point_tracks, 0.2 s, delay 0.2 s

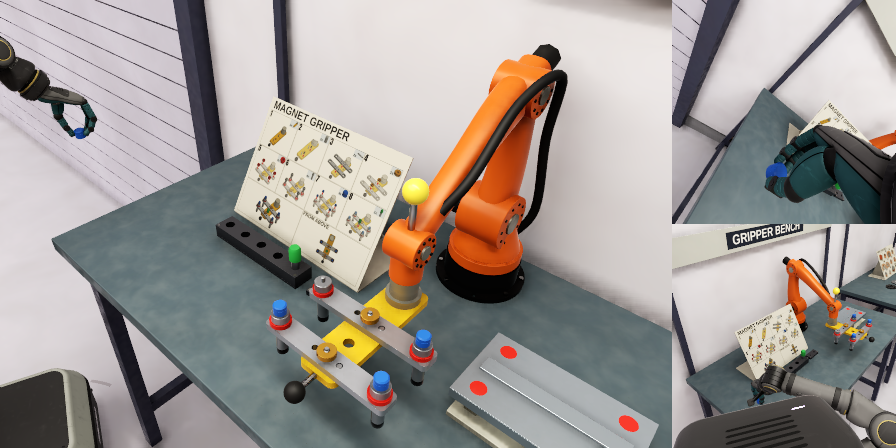R -566 -206 1170, 0 81 59, 88 -29 38, 15, tips 13 25 105, 18 54 105, 3 53 105. Base. Camera 782, 1 -80 -60
0: (60.7, 76.6, 1.099)
1: (68.9, 131.2, 1.163)
2: (86.1, 127.7, 1.177)
3: (0.013, 0.025, 0.105)
4: (0.018, 0.054, 0.105)
5: (0.003, 0.053, 0.105)
base: (0.000, 0.000, 0.000)

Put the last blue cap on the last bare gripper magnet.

0: (60.7, 76.6, 1.098)
1: (72.6, 130.5, 1.166)
2: (82.5, 128.4, 1.174)
3: (0.014, 0.031, 0.103)
4: (0.017, 0.051, 0.104)
5: (0.003, 0.051, 0.105)
base: (-0.016, -0.053, 0.106)
